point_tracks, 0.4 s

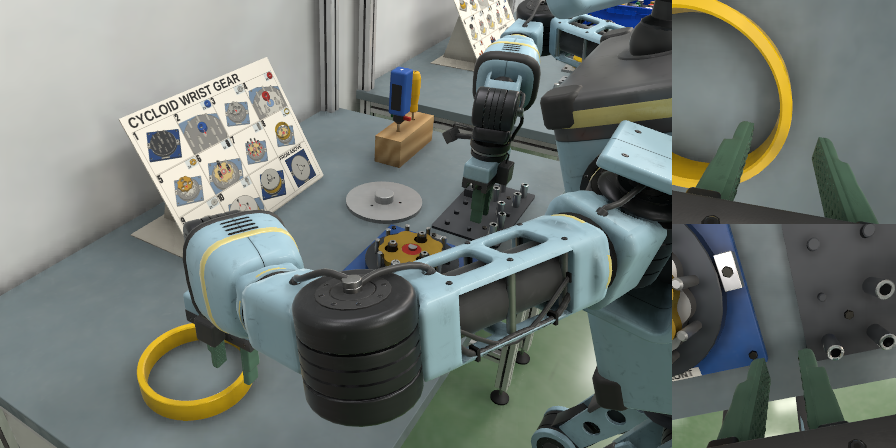R 273 -23 1146, 0 84 54, 55 -45 70, 24. L -141 197 841, 0 84 55, 84 30 -46, 47. Base. Camera 688, 0 -84 -54
0: (487.6, 154.2, 1.080)
1: (474.4, 216.3, 1.130)
2: (483.1, 206.1, 1.161)
10: (225.0, 298.2, 0.775)
11: (252.3, 374.4, 0.825)
12: (215.6, 354.9, 0.856)
base: (0.000, 0.000, 0.000)

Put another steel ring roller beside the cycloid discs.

0: (503.9, 157.5, 1.114)
1: (490.7, 217.7, 1.164)
2: (498.8, 207.7, 1.195)
10: (225.1, 298.0, 0.775)
11: (252.3, 374.2, 0.825)
12: (215.7, 354.8, 0.856)
